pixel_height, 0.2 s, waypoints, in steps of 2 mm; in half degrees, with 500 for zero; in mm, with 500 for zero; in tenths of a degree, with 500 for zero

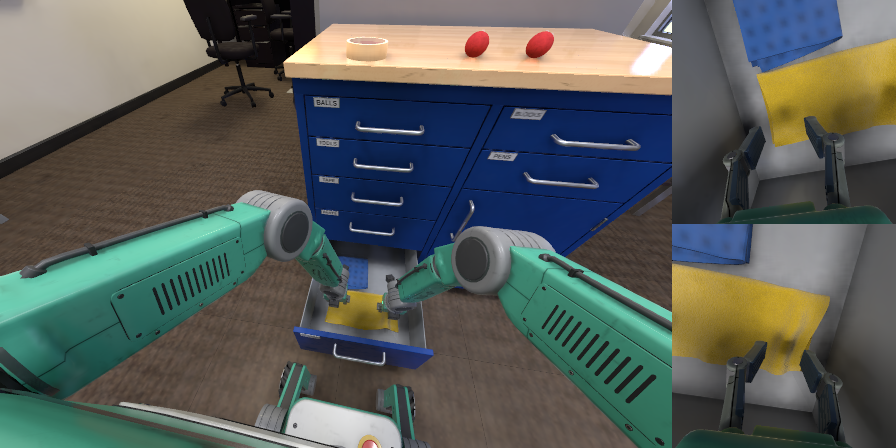R 191 819 324, 3 98 20, 99 0 -17, 44. L 3 797 355, 3 98 19, 99 0 -16, 50. Base. Camera 896, 0 74 68, 100 0 0

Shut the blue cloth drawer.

R392306065499500500500 L334295071501500500500 B500500500
